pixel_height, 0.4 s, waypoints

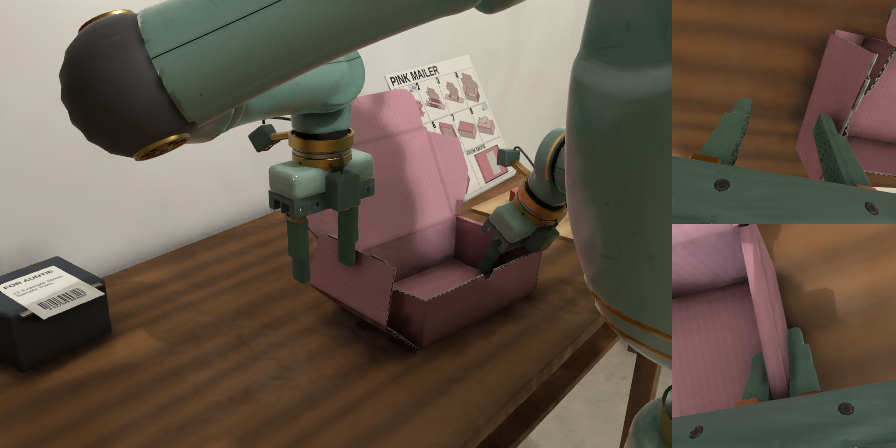R 224 444 927, -33 86 40, 77 0 64, 9. L -14 345 723, 1 100 -1, 77 -1 63, 55. Base. Camera 463, 0 38 92, 100 0 0

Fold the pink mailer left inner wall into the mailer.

R489265013503501503491 L327258119500500500501 B500500500
